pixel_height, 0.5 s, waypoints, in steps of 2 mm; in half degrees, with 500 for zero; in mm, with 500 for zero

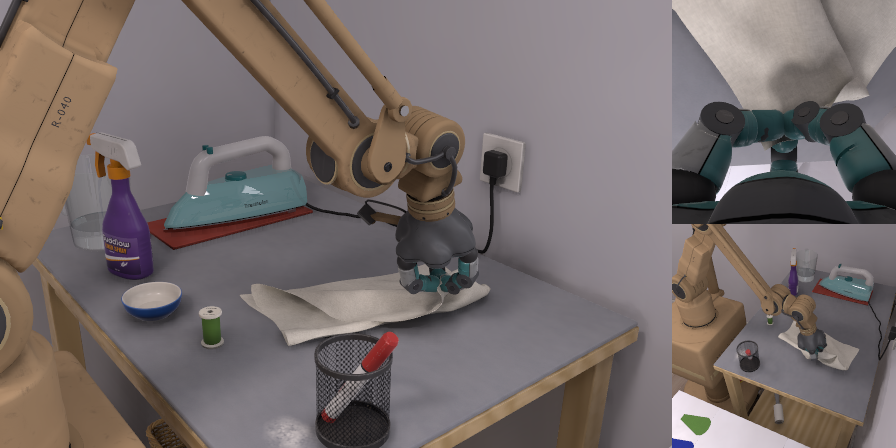R 140 428 858, 16 96 21, 87 -24 44, 0, tips 0 -9 109, 8 5 109, -10 6 110. Camera 1355, 0 37 93, 100 0 0

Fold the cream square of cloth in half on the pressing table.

R416233489491536503500t500506494i491495490m508495491
